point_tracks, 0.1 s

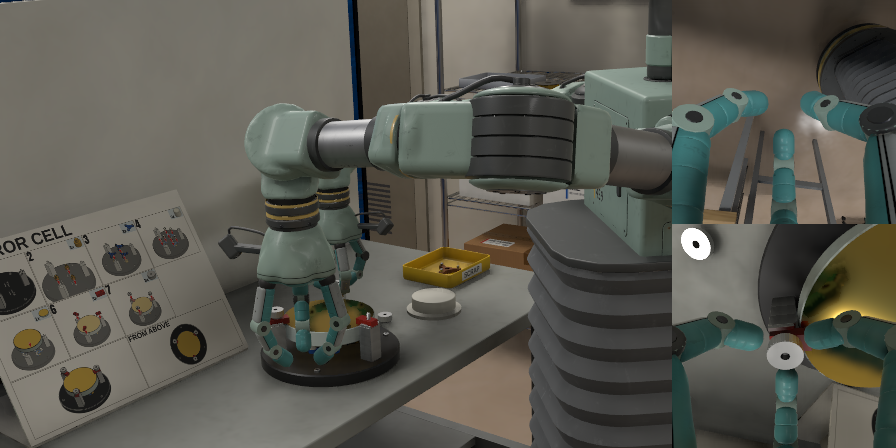R 3 112 1662, 6 96 27, -73 23 -64, 36, tips 0 -26 132, 23 13 132, -22 14 132. L -38 143 1111, 6 96 27, -2 -27 96, 29, tips 0 23 146, 20 -11 147, -19 -11 147. Base. Camera 647, -6 -96 -27
0: (332.6, 221.1, 1.629)
1: (348.7, 283.9, 1.680)
2: (324.8, 292.8, 1.644)
3: (0.000, -0.026, 0.132)
4: (0.023, 0.013, 0.132)
5: (-0.022, 0.014, 0.132)
10: (294.4, 248.1, 1.078)
11: (302.5, 339.5, 1.135)
12: (302.0, 356.5, 1.087)
13: (0.000, 0.023, 0.146)
14: (0.020, -0.011, 0.147)
15: (-0.019, -0.011, 0.147)
base: (0.000, 0.000, 0.000)

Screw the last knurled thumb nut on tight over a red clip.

0: (332.4, 218.0, 1.627)
1: (347.7, 280.7, 1.679)
2: (325.4, 290.0, 1.641)
3: (0.000, -0.026, 0.133)
4: (0.023, 0.013, 0.133)
5: (-0.022, 0.013, 0.133)
10: (294.6, 248.1, 1.078)
11: (302.7, 339.4, 1.135)
12: (302.1, 356.6, 1.087)
15: (-0.020, -0.011, 0.147)
